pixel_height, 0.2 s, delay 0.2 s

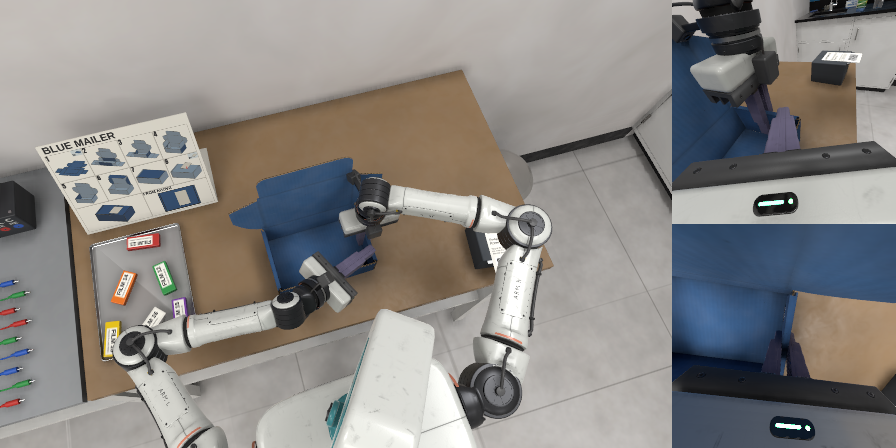R 79 1148 413, -2 100 0, 95 2 31, 9. L 86 1088 357, 68 40 62, 68 0 -74, 0. Base. Camera 1181, 1 93 37, 100 -1 0

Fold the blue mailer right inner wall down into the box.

R363236044500500498531 L359250112493505509540 B500500500
